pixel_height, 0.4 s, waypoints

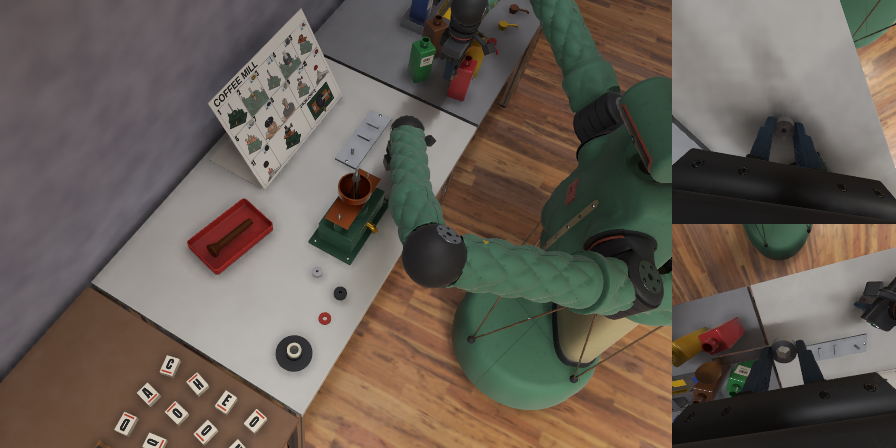R 358 1142 1160, 0 100 0, -51 0 -86, 34. L 230 1368 955, 0 100 0, 25 0 -97, 26. Camera 1384, 4 86 51, 100 -4 0

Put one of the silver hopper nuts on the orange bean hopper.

R450069242500499500467 L396176030500500500474
